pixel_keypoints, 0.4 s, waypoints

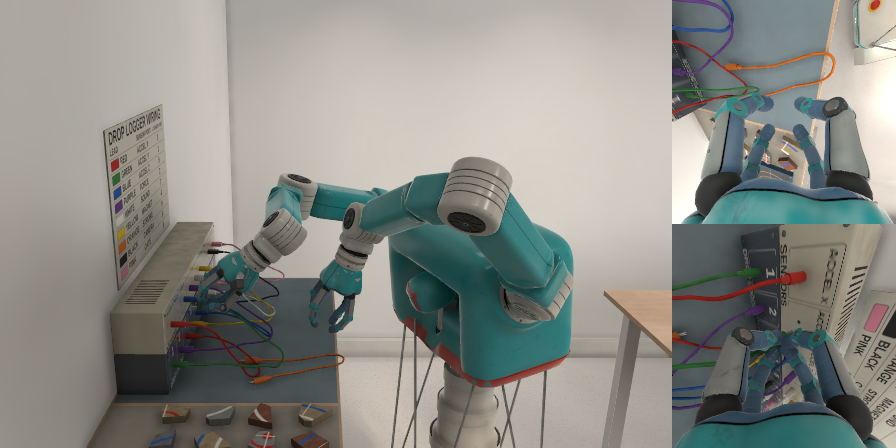R -258 153 1225, -74 64 18, -49 -71 51, 2, tips 0 -11 120, 6 0 117, 0 4 117, -13 0 122. L -22 189 1231, -36 89 26, 64 3 77, 35, tips 0 24 123, 24 0 123, 0 -24 123, -24 0 123. Base. Camera 650, 2 -96 -29

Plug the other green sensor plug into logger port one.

R406562503364624503361615501t500510494i489500493m500491494r520500487 L510562500496640498480643502t500500500i500500500m500500500r500500500 B500500500
